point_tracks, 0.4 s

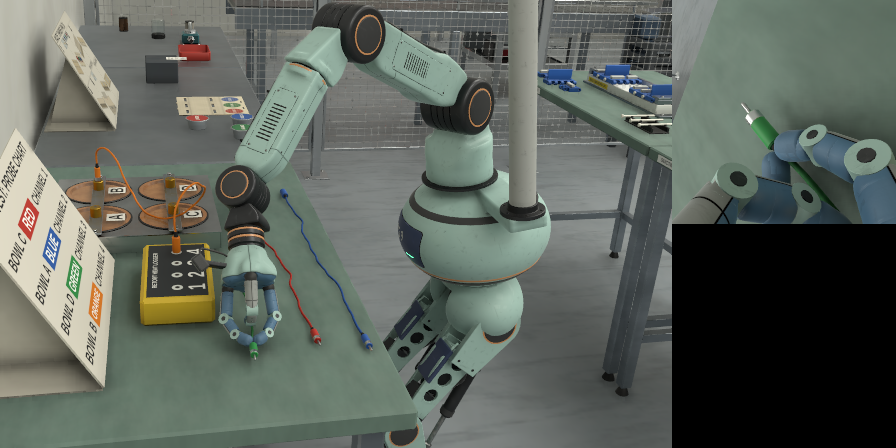R -129 179 1263, 10 92 -37, -16 38 91, 13, tips 0 28 101, 7 -2 142, -8 -2 142. Base. Camera 689, 5 -92 -39
0: (246.9, 265.9, 1.307)
1: (252.3, 336.2, 1.248)
2: (250.8, 341.6, 1.278)
3: (0.000, 0.028, 0.101)
4: (0.007, -0.002, 0.142)
5: (-0.008, -0.002, 0.142)
base: (0.000, 0.000, 0.000)

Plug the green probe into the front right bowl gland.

0: (245.5, 215.7, 1.289)
1: (251.2, 288.5, 1.243)
2: (247.7, 292.7, 1.276)
4: (-0.009, -0.003, 0.132)
5: (0.009, -0.004, 0.132)
